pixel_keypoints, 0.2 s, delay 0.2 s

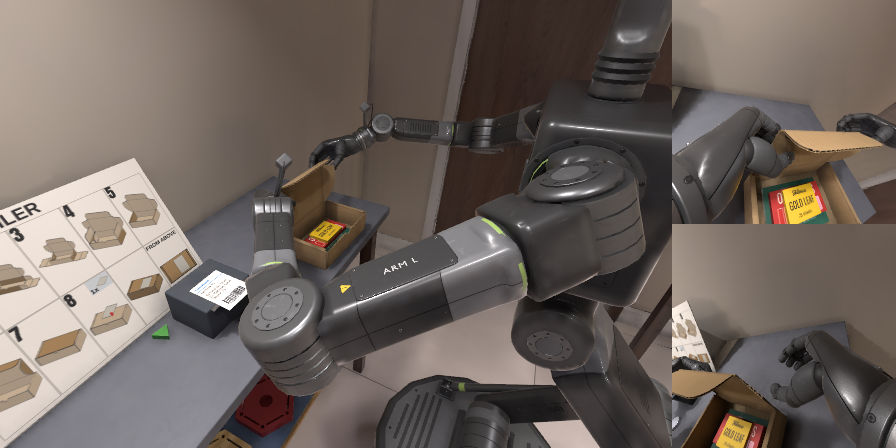R -43 -159 1033, -44 82 -36, -85 -26 45, 36, tips 15 22 124, 21 72 125, 4 73 125, -12 73 121, -28 75 109. L -117 -53 875, 44 0 90, 87 24 -43, 2, tips 15 -35 123, 21 -51 125, 3 -52 125, -12 -52 120, -28 -51 108. Base. Camera 1364, 1 -84 -55

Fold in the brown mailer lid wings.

R505371497496421495478414499t500500500i500500500m500499500r500500500l500500500 L420464503454470504448468501t501471487i498521490m501508496r501503498l501502499 B500500500
